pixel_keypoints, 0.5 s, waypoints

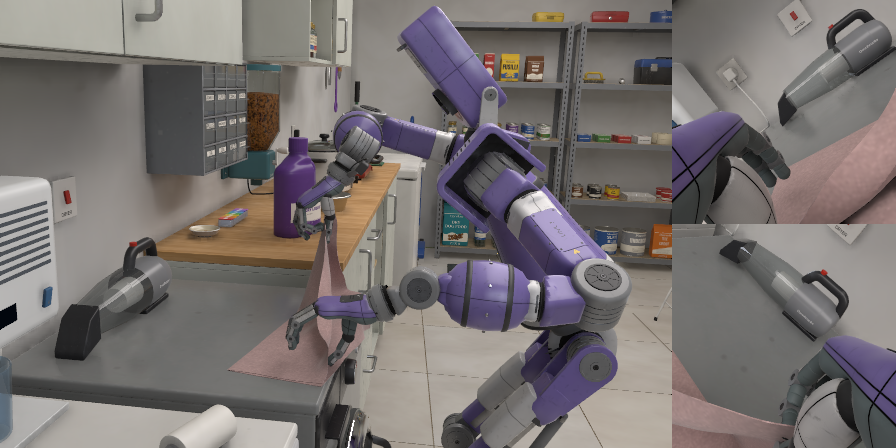R -43 31 1491, 5 98 21, -100 6 -4, 0, tips 11 26 126, 20 36 96, 6 36 93, -13 68 122. L -40 221 1199, -47 85 22, 88 48 2, 57, tips 15 -10 124, 21 -82 125, 4 -83 125, -13 -83 121. Camera 502, 2 -98 -21

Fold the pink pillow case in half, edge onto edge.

R477440501t501514498i499494492m501497497r500500500 L511598494494695494464671495t500492500i500510500m500510500r500510500
